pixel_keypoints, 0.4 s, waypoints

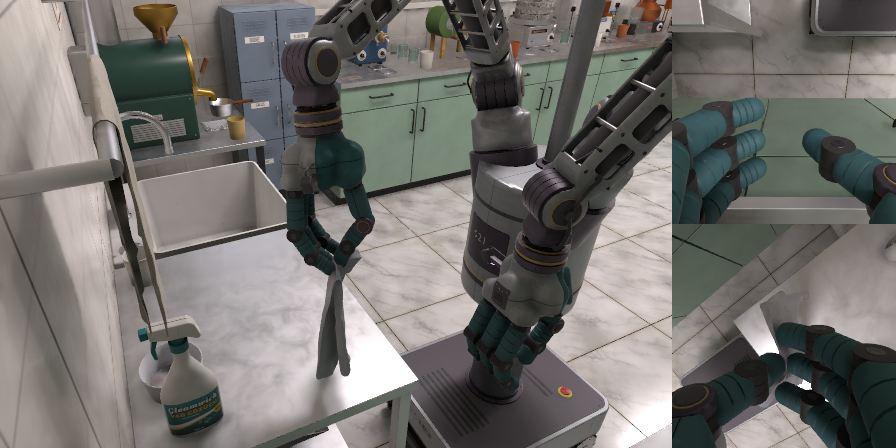R -4 55 921, 11 92 37, -97 2 23, 0, tips 0 -13 231, 37 5 232, 0 15 237, -37 2 232. L 341 260 927, 1 86 52, 91 -22 36, 39, tips 0 35 232, 37 -33 235, 0 -33 235, -37 -32 234. Camera 1695, 0 -86 -52

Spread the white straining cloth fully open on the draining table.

R493454492504541498494543492t500509496i500500500m500488495r500500500 L687628501687691502662707500t500500499i500500500m500500500r500499500
